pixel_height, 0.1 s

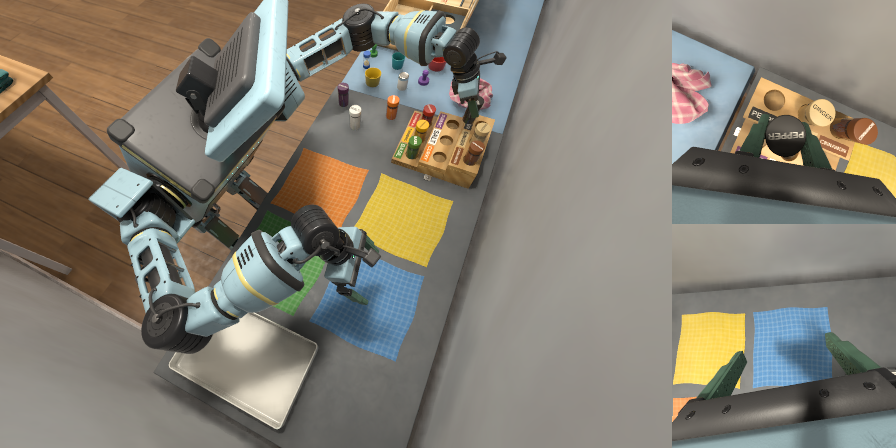R 41 703 224, 48 87 -13, -25 0 -97, 110. L 396 755 766, 45 88 -12, -24 -1 -97, 41. Base. Camera 927, -4 89 45, 100 4 0

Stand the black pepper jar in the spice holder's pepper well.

R367273223 L486105173500490499490 B500500500
